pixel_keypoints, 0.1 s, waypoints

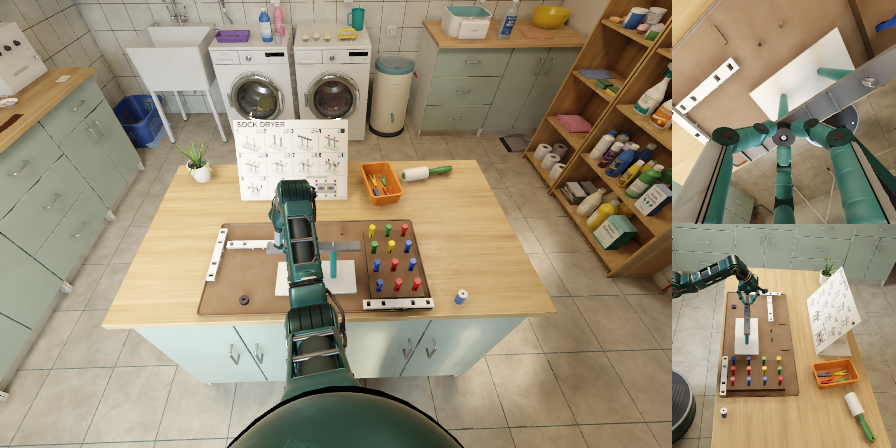R -117 49 830, 0 66 75, 45 67 -59, 22, tips 0 -19 153, 16 9 152, -18 10 152. Base. Head 5 49. Camera 1714, 0 -66 -75

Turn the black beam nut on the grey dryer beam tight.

R451480498454515503459535496t500498500i501500500m499500500 B500500500 E505501
